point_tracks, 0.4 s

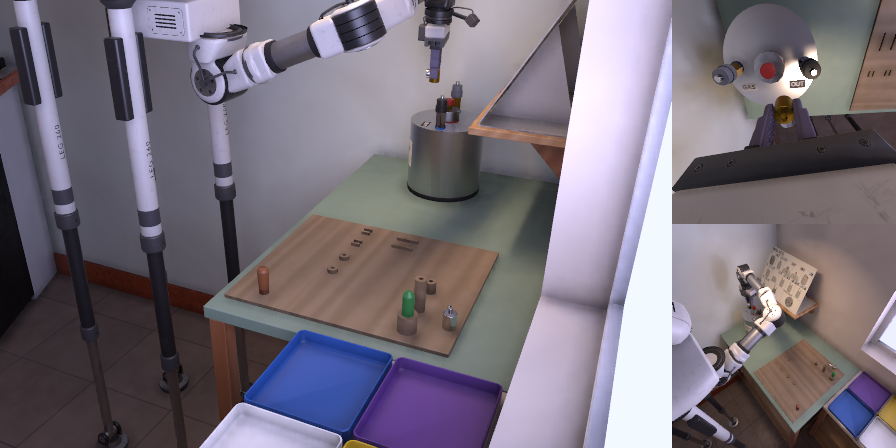R 245 -377 1671, 0 89 46, -26 44 -86, 25. Base. Camera 741, 0 -89 -46
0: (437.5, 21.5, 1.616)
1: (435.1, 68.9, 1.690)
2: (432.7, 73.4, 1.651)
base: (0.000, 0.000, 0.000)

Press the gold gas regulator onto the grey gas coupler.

0: (459.3, 11.9, 1.667)
1: (457.1, 59.0, 1.735)
2: (453.7, 61.8, 1.709)
